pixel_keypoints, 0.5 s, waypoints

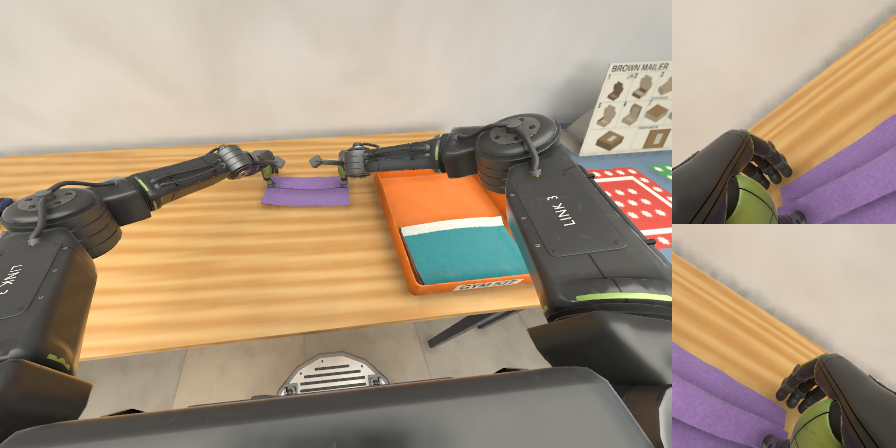R 22 -158 749, -8 42 90, 0 -91 42, 36, tips 15 21 124, 21 72 125, 4 72 125, -12 72 122, -28 74 109. L -210 -159 751, 8 42 90, -3 91 -42, 36, tips 16 -21 124, 21 -71 125, 4 -72 125, -13 -72 121, -27 -74 109. Base. Head -5 52. Camera 527, 0 -61 -79

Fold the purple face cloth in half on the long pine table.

R510384510506430513505414507t500501500i500499500m500500500r500500500l500499500 L424384510437430513439414507t499499500i500501500m500500500r500500500l500500500 B500500500
